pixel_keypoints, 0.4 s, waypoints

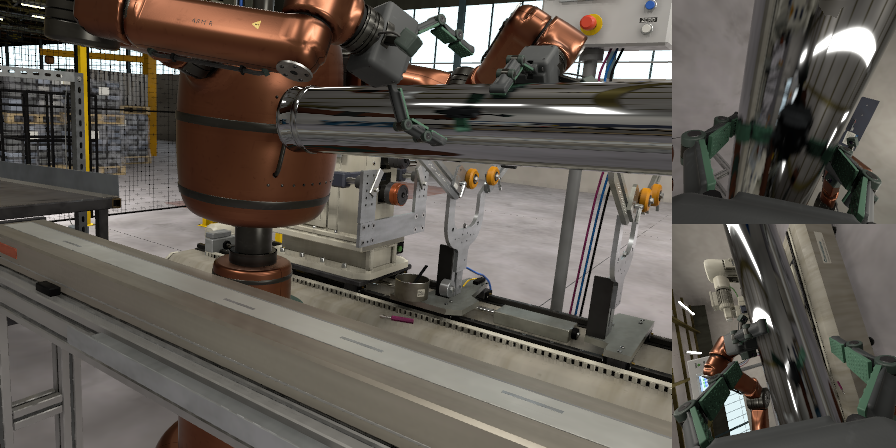R 180 -192 860, 77 34 54, -31 94 -15, 138. L 263 -149 887, -54 66 -53, -30 -74 -61, 126. Camera 1115, 6 -98 -19

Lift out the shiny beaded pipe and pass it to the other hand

R610301570 L693293501661302509670401494
